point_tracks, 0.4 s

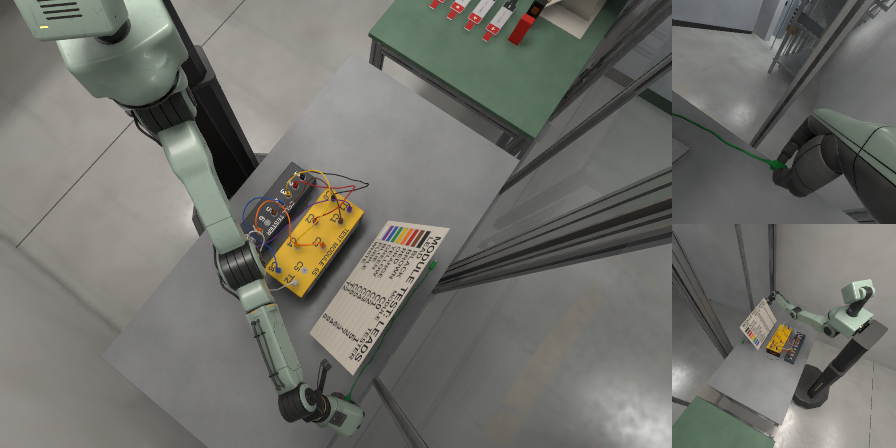R 30 500 1144, 2 18 98, 83 54 -12, 0, tips 19 42 148, 22 69 150, 8 53 76, -14 50 68. Base. Camera 1289, 0 -22 -98
0: (345.6, 413.0, 1.026)
1: (342.6, 399.0, 1.145)
2: (348.6, 403.2, 1.142)
3: (0.019, 0.042, 0.148)
4: (0.022, 0.069, 0.150)
5: (0.008, 0.053, 0.076)
6: (-0.014, 0.050, 0.068)
base: (0.000, 0.000, 0.000)

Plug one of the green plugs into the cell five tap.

0: (346.2, 416.5, 0.991)
1: (343.0, 401.6, 1.111)
2: (349.1, 406.0, 1.108)
3: (0.021, 0.059, 0.142)
4: (0.024, 0.052, 0.143)
6: (-0.014, 0.051, 0.068)
